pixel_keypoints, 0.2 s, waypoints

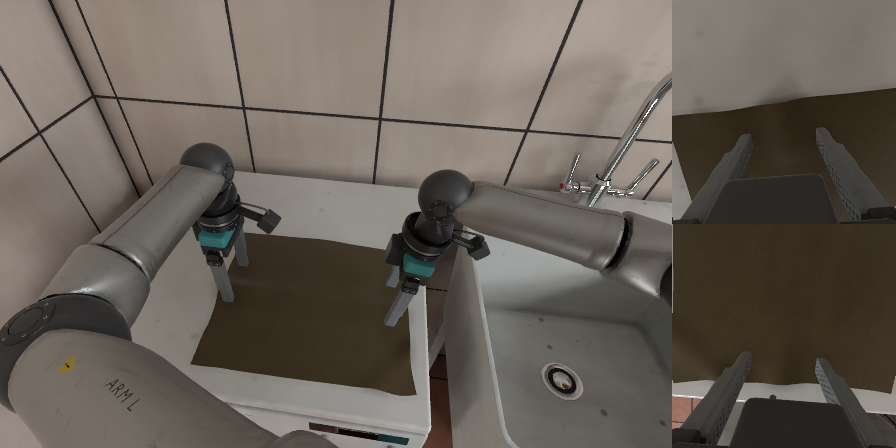R 95 127 616, -19 70 68, 15 -67 73, 68. L -177 93 644, -2 73 68, 14 -68 72, 68. Camera 553, 1 -73 -69

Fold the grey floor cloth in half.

R577553520553652519554588517 L389515519409557516392615518
